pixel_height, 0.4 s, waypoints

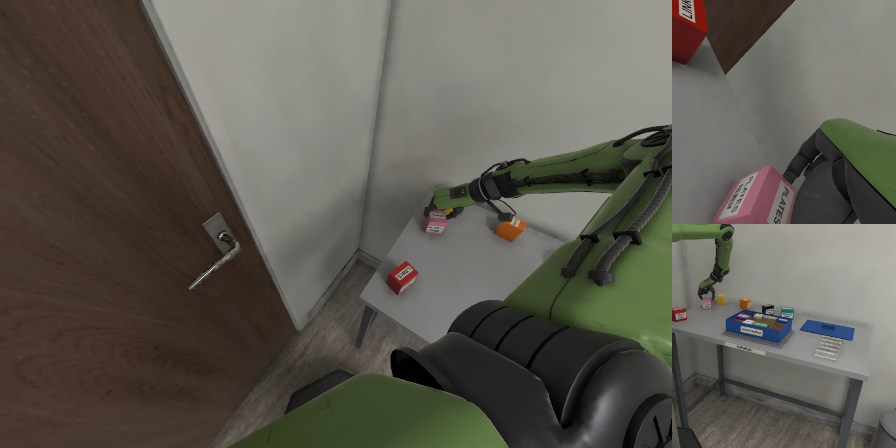R 314 574 481, 4 96 26, -99 0 16, 31, tips 15 15 124, 15 77 125, 6 44 68, -10 40 60. Base. Head -25 52. Camera 637, 0 79 61, 100 0 0

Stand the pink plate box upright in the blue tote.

R440208093500500500485t500506499i500495499m500501499r500501499 B500500500
